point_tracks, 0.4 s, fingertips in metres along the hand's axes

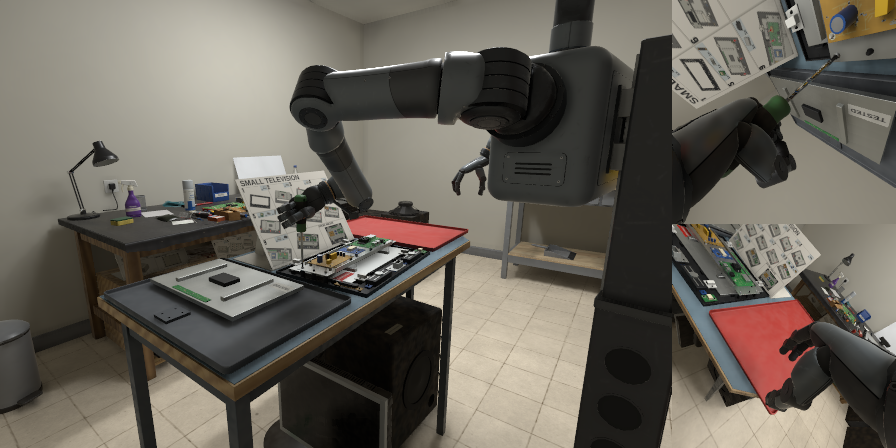R 507 -124 1380, 1 98 22, -98 -4 22, 63, tips 16 7 123, 27 86 125, 6 86 125, -16 86 121. L -143 0 932, -61 40 -68, 65 -24 -72, 0, tips 23 -35 94, 25 -42 68, 6 -39 66, -13 -37 59. Base. Camera 370, -1 -98 -22
0: (470.5, 158.5, 1.354)
1: (479.8, 190.7, 1.371)
2: (456.9, 190.3, 1.389)
3 thumb: (0.016, 0.007, 0.123)
4 index: (0.027, 0.086, 0.125)
5 middle: (0.006, 0.086, 0.125)
6 ring: (-0.016, 0.086, 0.121)
10: (310.2, 205.9, 1.014)
11: (281.5, 222.2, 0.925)
12: (277.3, 224.0, 0.939)
13 thumb: (0.023, -0.035, 0.094)
14 index: (0.025, -0.042, 0.068)
15 middle: (0.006, -0.039, 0.066)
16 ring: (-0.013, -0.037, 0.059)
base: (0.000, 0.000, 0.000)

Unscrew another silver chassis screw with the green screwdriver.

0: (470.4, 158.4, 1.354)
1: (479.7, 190.6, 1.371)
2: (456.9, 190.2, 1.389)
3 thumb: (0.017, 0.008, 0.123)
4 index: (0.027, 0.085, 0.125)
5 middle: (0.006, 0.087, 0.125)
10: (306.9, 205.9, 1.019)
11: (285.4, 222.7, 0.919)
12: (280.0, 224.8, 0.931)
13 thumb: (0.023, -0.036, 0.094)
14 index: (0.024, -0.041, 0.066)
15 middle: (0.006, -0.040, 0.059)
16 ring: (-0.013, -0.038, 0.058)
base: (0.000, 0.000, 0.001)
